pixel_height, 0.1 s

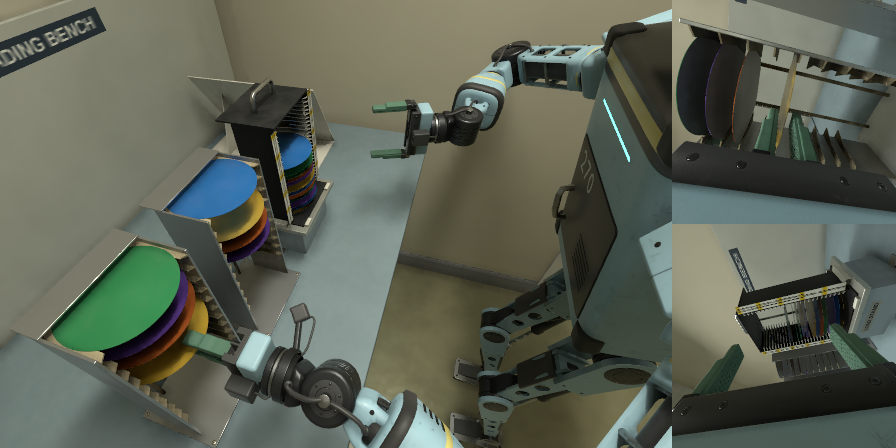R 77 434 695, -100 0 -6, 0 100 0, 110. L -223 464 205, -95 -1 32, -1 100 0, 16. Base. Camera 694, -3 73 68, 100 4 0

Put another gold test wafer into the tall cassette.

R376132260 L196342231500500499484 B500500500
